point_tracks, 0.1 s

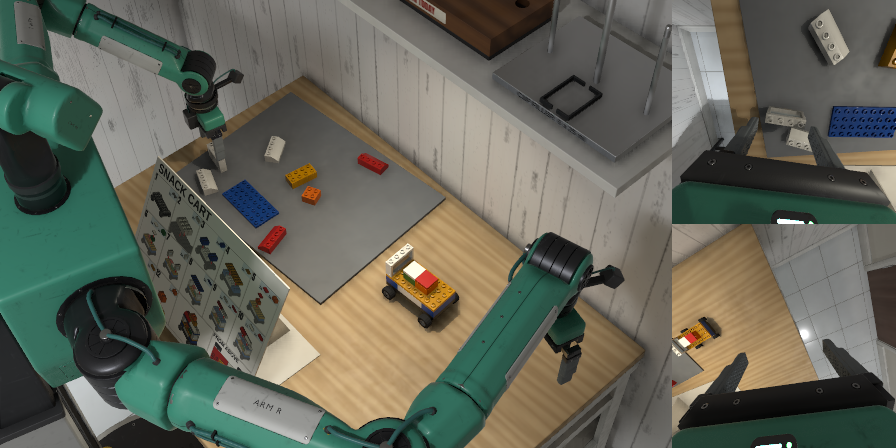R 316 186 1445, 6 63 77, 42 69 -59, 110. L -276 -181 2108, 6 63 78, 49 66 -57, 74. Base. Camera 1580, -6 -63 -78
0: (550.4, 300.2, 1.352)
1: (518.5, 313.1, 1.483)
2: (565.6, 377.8, 1.406)
10: (202.4, 103.0, 2.015)
11: (220.1, 155.1, 2.082)
12: (202.6, 129.4, 2.135)
base: (0.000, 0.000, 0.000)

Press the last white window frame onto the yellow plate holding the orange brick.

0: (550.4, 300.4, 1.352)
1: (518.6, 313.1, 1.483)
2: (565.6, 377.9, 1.406)
10: (202.6, 103.0, 2.015)
11: (220.2, 155.2, 2.082)
12: (202.7, 129.5, 2.135)
